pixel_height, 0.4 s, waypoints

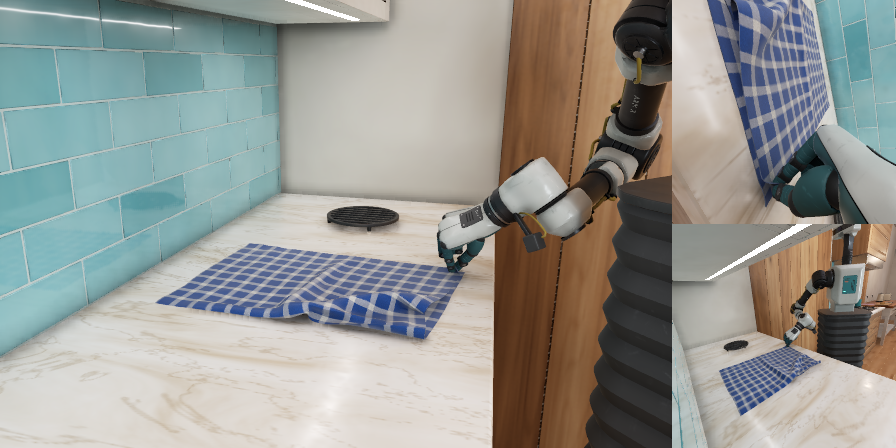R 220 359 975, 1 85 53, -100 1 1, 0, tips 13 42 124, 17 50 125, 6 45 63, -10 43 56, -22 42 51. Camera 376, 0 27 96, 100 0 0

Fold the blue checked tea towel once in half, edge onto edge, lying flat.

R458265016500500499501t503495500i500508500m500499511r500497509l501497509
